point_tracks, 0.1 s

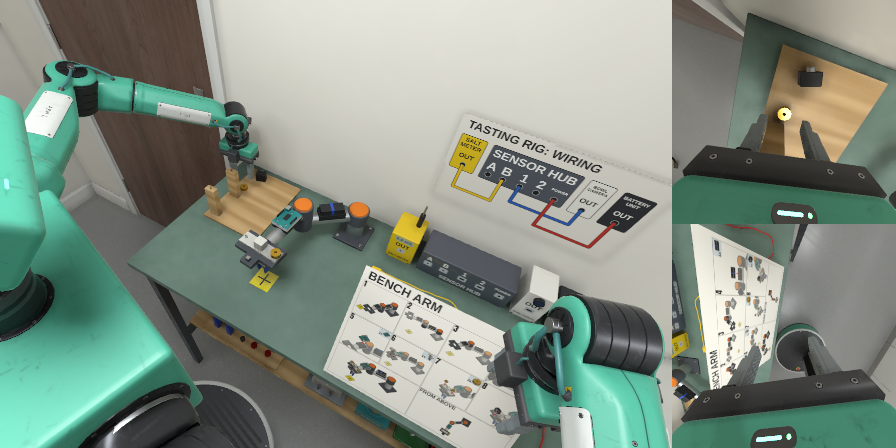R 236 245 500, -11 65 75, -13 74 -66, 70. L -308 -170 1163, -9 64 77, 93 32 -15, 49. Base. Camera 880, 10 -65 -76
0: (548.2, 366.1, 0.410)
1: (495.3, 363.5, 0.530)
2: (507.1, 431.2, 0.470)
10: (237.6, 142.1, 1.071)
11: (251.3, 174.7, 1.158)
12: (232.6, 168.5, 1.168)
base: (0.000, 0.000, 0.000)

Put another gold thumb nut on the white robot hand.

0: (548.2, 366.1, 0.410)
1: (495.3, 363.4, 0.530)
2: (507.1, 431.2, 0.470)
10: (237.8, 143.4, 1.075)
11: (250.7, 175.7, 1.161)
12: (233.7, 170.1, 1.171)
